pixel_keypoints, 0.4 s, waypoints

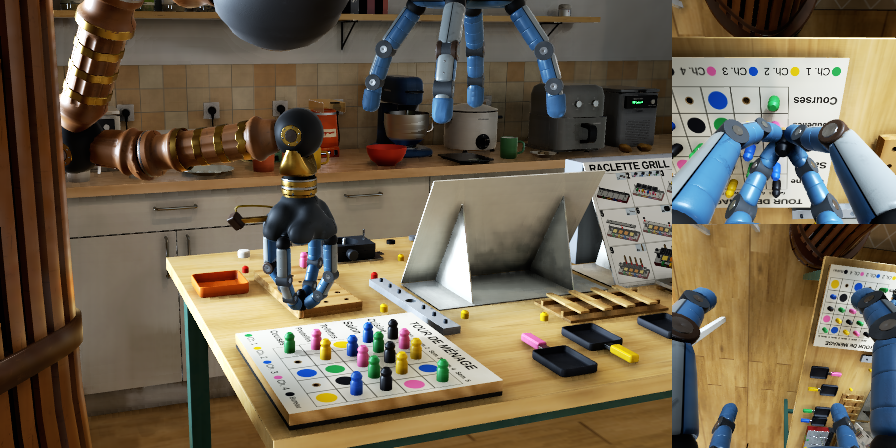R 148 -146 958, -1 97 22, 32 -21 92, 195, tips 0 -110 179, 109 0 179, 0 109 179, -109 0 179. L -61 126 1383, 0 97 23, -91 -10 41, 12, tips 0 15 178, 16 0 178, 0 -17 178, -16 0 177. Camera 551, 0 -97 -23

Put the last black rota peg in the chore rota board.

R627159500605326500637307500 L461527454456632453467634456t500483490i477501485m502526484r522498486
